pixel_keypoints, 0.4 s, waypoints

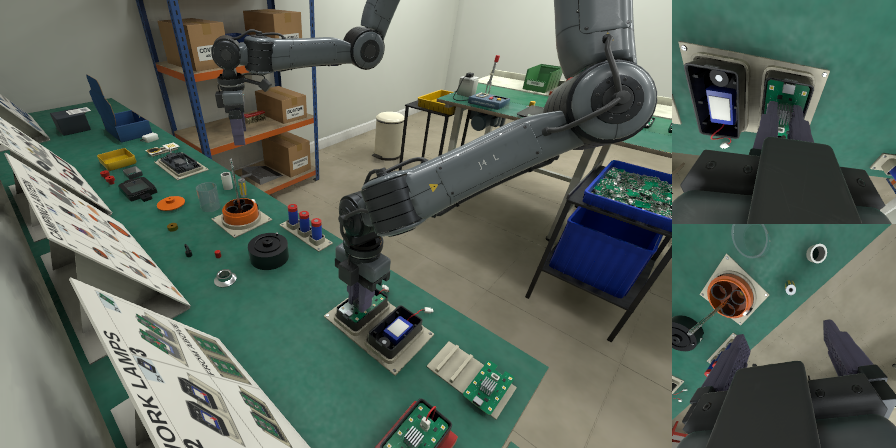R -270 -254 998, 0 82 57, -18 -56 81, 94. L 47 150 701, 0 82 57, -70 -41 59, 17. Base. Camera 575, 0 -82 -57

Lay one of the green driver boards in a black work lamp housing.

R397298500 L525542502513601508533622496 B500500500
